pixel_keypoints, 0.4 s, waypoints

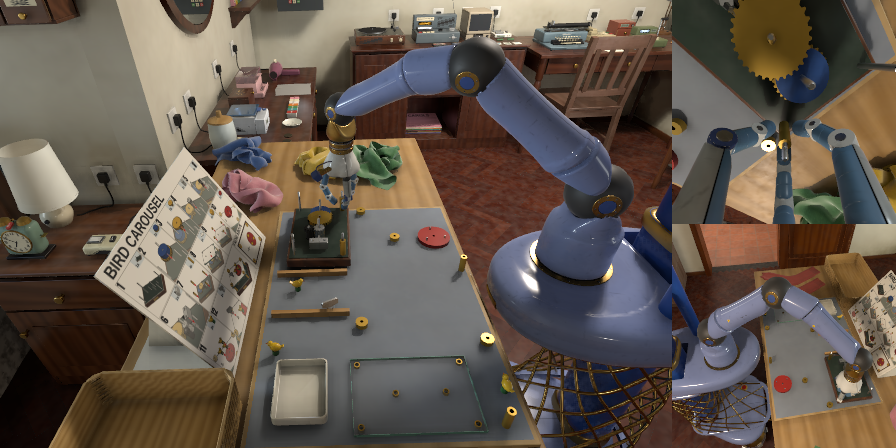R 16 -64 1080, 2 79 61, -31 -58 76, 24, tips 0 -20 147, 17 10 147, -18 10 147. Base. Camera 648, -3 -81 -58

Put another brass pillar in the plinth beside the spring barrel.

R503368467507440463501426470t500500500i500500500m499500500 B500500500
